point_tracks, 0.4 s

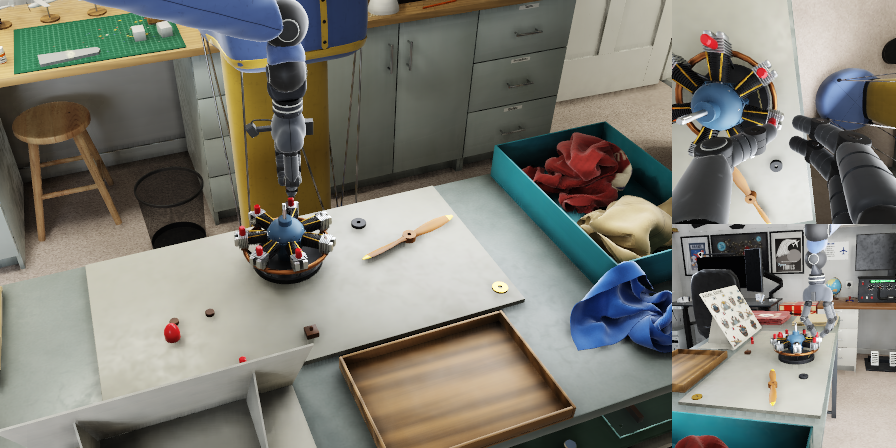R -98 -89 1523, -1 76 65, -13 -64 75, 17, tips 0 -21 176, 15 20 178, -15 18 178. Base. Camera 1014, -1 -78 -62
0: (287.7, 134.2, 1.445)
1: (290.2, 186.7, 1.509)
2: (288.7, 176.3, 1.537)
3: (0.000, -0.021, 0.176)
4: (0.015, 0.020, 0.178)
5: (-0.015, 0.018, 0.178)
base: (0.000, 0.000, 0.000)

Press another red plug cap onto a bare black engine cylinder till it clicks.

0: (287.2, 136.9, 1.453)
1: (289.6, 189.0, 1.517)
2: (288.1, 178.3, 1.545)
5: (-0.015, 0.020, 0.178)
